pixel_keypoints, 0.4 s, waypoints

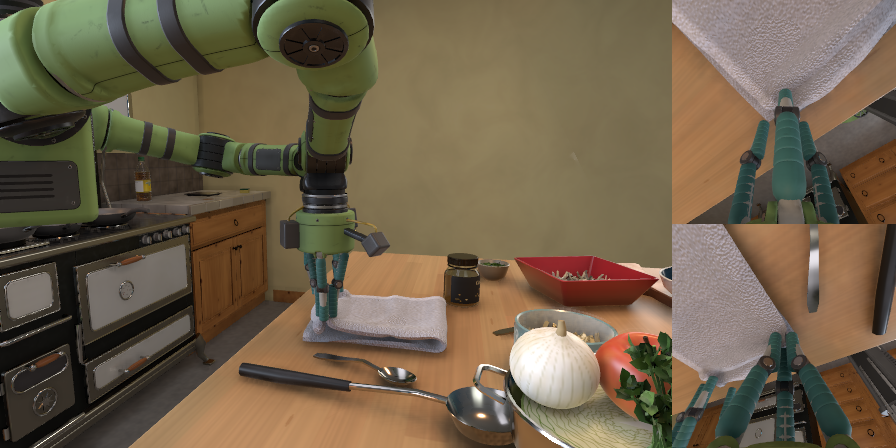R -15 126 636, 0 99 15, -20 14 -97, 7. L -9 111 792, 13 99 -5, -46 1 -89, 43. Camera 271, 0 -99 -15

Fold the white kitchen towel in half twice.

R488506500491623496487631503 L490474495478575517506569496
